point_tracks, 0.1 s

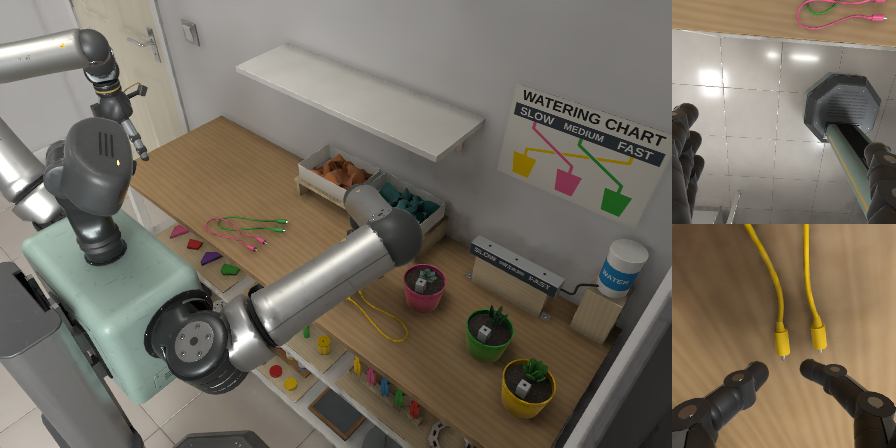R 56 137 1386, -6 64 77, -85 38 -37, 24, tips 0 -22 145, 23 102 129, 0 20 147, -23 102 129. L -535 -206 1339, 3 74 67, 74 44 -51, 126, tips 0 76 145, 23 -74 147, 0 -74 147, -23 -74 147. Base. Camera 1107, -3 -74 -68
0: (360.3, 247.4, 1.294)
1: (363.0, 271.0, 1.395)
2: (349.1, 277.8, 1.378)
3: (0.000, -0.022, 0.145)
4: (0.023, 0.102, 0.129)
5: (0.000, 0.020, 0.147)
6: (-0.023, 0.102, 0.129)
10: (112.0, 101.2, 1.258)
11: (142.4, 153.6, 1.301)
12: (112.2, 133.0, 1.376)
13: (0.000, 0.076, 0.145)
14: (0.023, -0.074, 0.147)
15: (0.000, -0.074, 0.147)
16: (-0.023, -0.074, 0.147)
base: (0.000, 0.000, 0.000)

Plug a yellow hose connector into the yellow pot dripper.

0: (361.7, 253.8, 1.303)
1: (363.1, 275.4, 1.407)
2: (349.4, 282.3, 1.390)
3: (0.000, -0.021, 0.145)
5: (0.000, 0.021, 0.146)
10: (112.2, 101.2, 1.258)
11: (142.6, 153.6, 1.301)
12: (112.3, 133.0, 1.376)
